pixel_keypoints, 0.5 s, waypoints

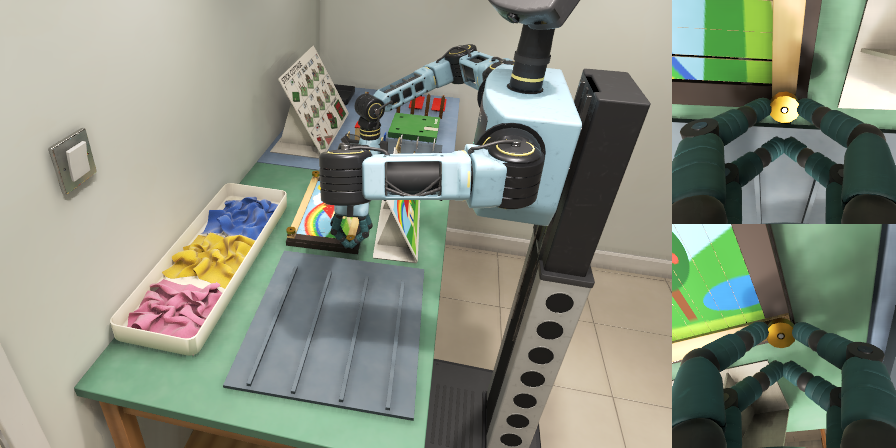R 106 -140 1560, 5 85 52, 41 -50 77, 18, tips 19 -20 131, 19 14 130, -19 5 127, -19 -7 127. L 35 41 1290, -3 87 49, 99 9 -9, 18, tips 19 17 130, 19 -17 130, -19 -5 127, -19 6 127. Base. Camera 798, 2 -83 -56

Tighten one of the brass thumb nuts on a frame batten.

R533375501532432505535427497t500515495i502487495m500495497r500507497 L514458501514524500506520504t500477488i500534479m500524484r500476484 B500500500
